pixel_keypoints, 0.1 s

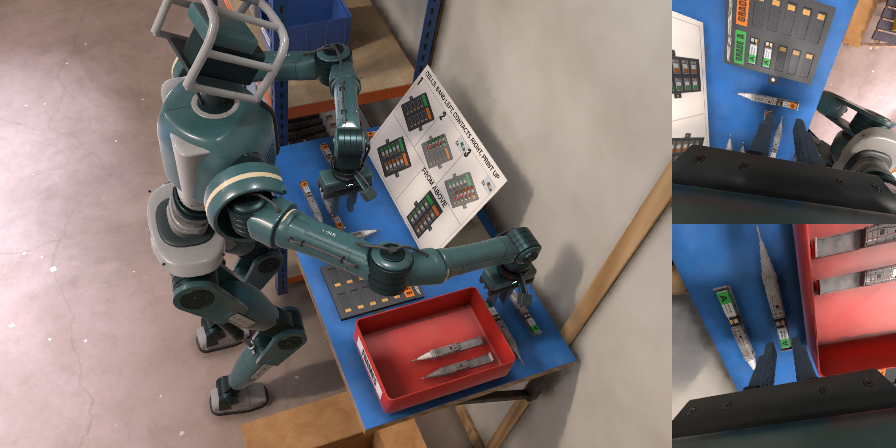R 371 173 1564, -6 62 78, -93 26 -27, 23. L 15 -37 1564, -6 62 78, -94 23 -26, 27. Base. Camera 1378, 6 -62 -79

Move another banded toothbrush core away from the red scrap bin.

R671567503 L509422500 B500500500
